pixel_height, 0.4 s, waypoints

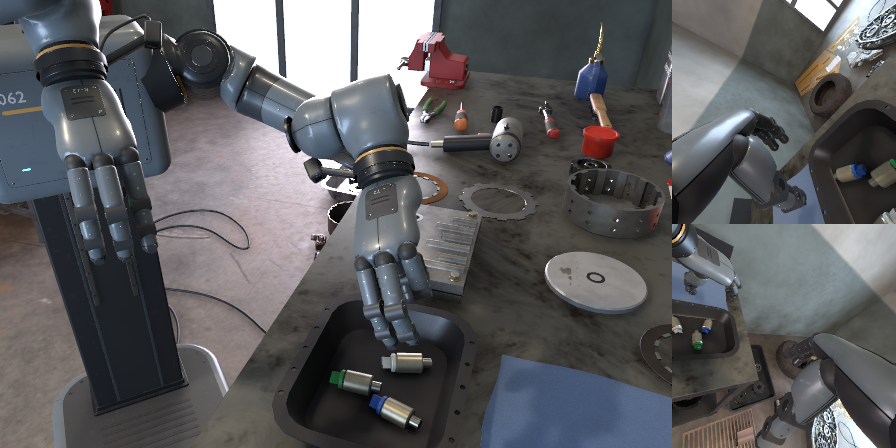R -216 302 508, 0 100 0, 43 0 -90, 96, tips 17 -13 122, 29 106 124, 6 107 125, -18 107 121. L 71 394 463, 36 91 -22, 23 14 96, 66, tips 17 -5 124, 27 -88 125, 6 -88 125, -13 -40 66. Camera 556, 0 53 85, 100 0 0

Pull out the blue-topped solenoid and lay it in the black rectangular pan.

R126213254 L405305169501497502499t501500500i500500500m500500500r500500499
